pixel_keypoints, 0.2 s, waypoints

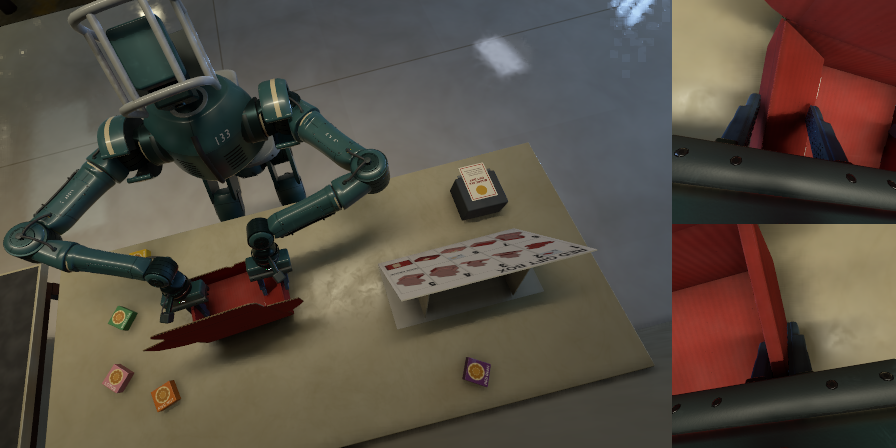R -388 263 951, 21 69 69, -95 30 -2, 9. L -170 178 917, 5 75 66, -96 23 -18, 51. Base. Camera 962, -10 -36 -93

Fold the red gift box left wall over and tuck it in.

R347599509372631507365635507 L432553512432598515452590509 B500500500
